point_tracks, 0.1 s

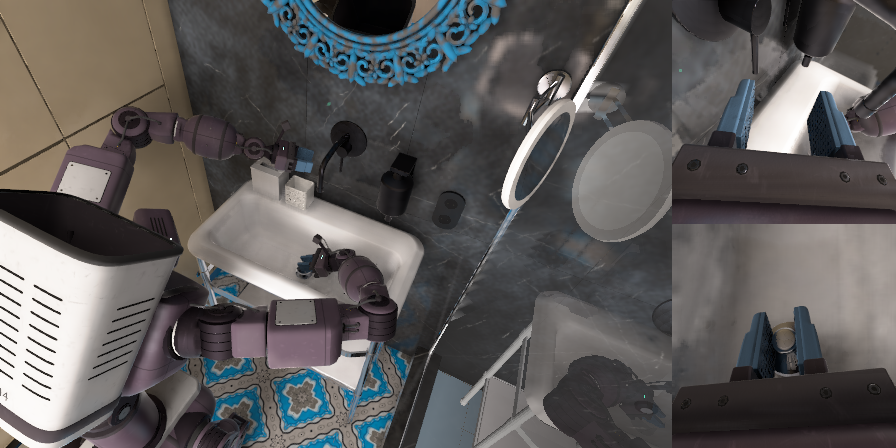R -115 141 1355, -89 8 45, 28 -68 68, 21. L -87 -203 1214, 96 18 21, 1 73 -69, 50. Camera 1866, 7 -69 -72
0: (332.5, 261.1, 1.301)
1: (300.9, 266.7, 1.341)
2: (304.7, 258.2, 1.369)
10: (270.6, 151.7, 1.189)
11: (307.4, 166.8, 1.190)
12: (308.3, 153.5, 1.238)

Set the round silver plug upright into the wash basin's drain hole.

0: (331.6, 264.0, 1.313)
1: (301.4, 267.2, 1.361)
2: (303.3, 263.0, 1.374)
10: (270.5, 151.7, 1.189)
11: (307.2, 166.8, 1.189)
12: (308.1, 153.4, 1.237)
